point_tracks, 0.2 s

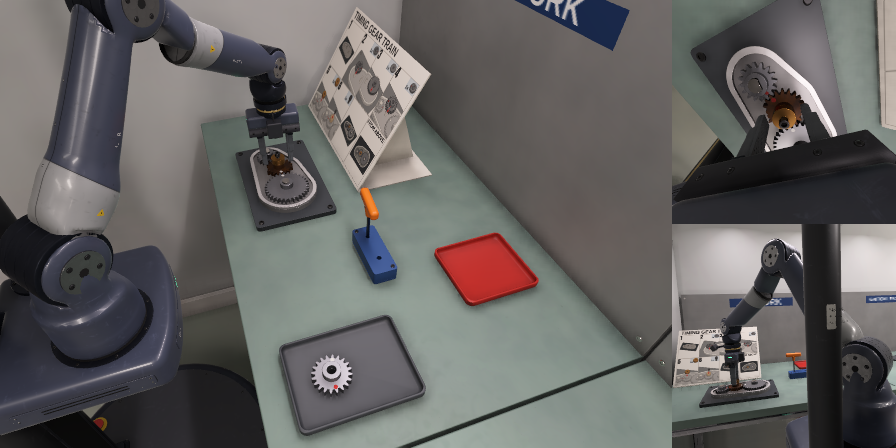R -137 -158 1034, 2 72 69, 98 -16 14, 48. Base. Camera 664, -2 -72 -69
0: (270.4, 109.6, 0.951)
1: (262.1, 157.6, 1.030)
2: (291.2, 153.5, 1.039)
base: (0.000, 0.000, 0.000)

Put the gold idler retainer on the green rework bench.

0: (270.4, 109.5, 0.951)
1: (264.3, 157.3, 1.030)
2: (289.0, 153.8, 1.038)
